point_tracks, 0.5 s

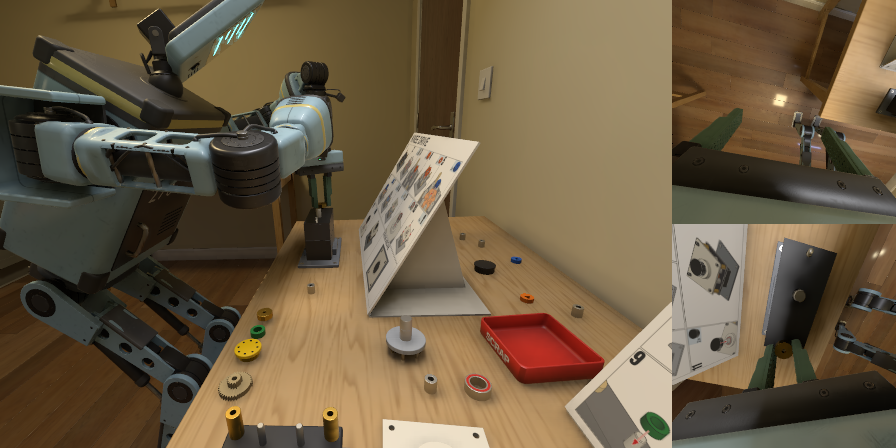R -36 -55 777, 6 95 30, -92 17 -36, 23. L -61 -294 1087, 5 95 30, -5 31 -95, 110. Base. Camera 297, -5 -95 -30
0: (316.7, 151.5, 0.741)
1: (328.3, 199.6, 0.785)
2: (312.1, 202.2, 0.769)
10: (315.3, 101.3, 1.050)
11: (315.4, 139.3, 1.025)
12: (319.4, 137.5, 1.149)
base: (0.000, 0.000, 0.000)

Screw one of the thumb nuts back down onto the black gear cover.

0: (316.7, 151.4, 0.741)
1: (331.5, 199.4, 0.784)
2: (308.8, 202.2, 0.770)
